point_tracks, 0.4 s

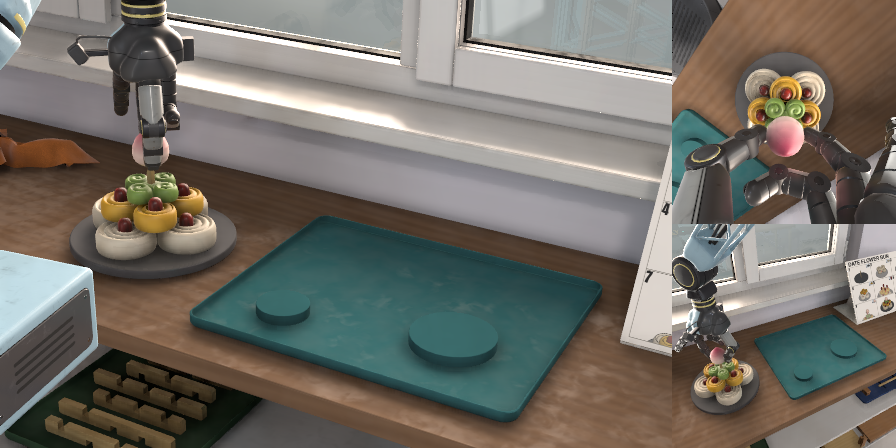R -260 -111 1556, -3 91 42, -24 -41 88, 44, tips 0 -34 176, 30 126 156, 0 34 180, -30 -25 119. Camera 716, 2 -91 -42
0: (145.2, 60.7, 1.505)
1: (151.3, 151.9, 1.527)
2: (146.9, 135.8, 1.584)
3: (0.000, -0.034, 0.176)
4: (0.030, 0.126, 0.156)
5: (0.000, 0.034, 0.180)
6: (-0.030, -0.025, 0.119)

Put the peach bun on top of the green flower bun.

0: (145.5, 66.3, 1.508)
1: (151.0, 155.3, 1.537)
2: (147.6, 142.7, 1.581)
3: (0.000, -0.028, 0.174)
4: (0.030, 0.125, 0.156)
5: (0.000, 0.027, 0.179)
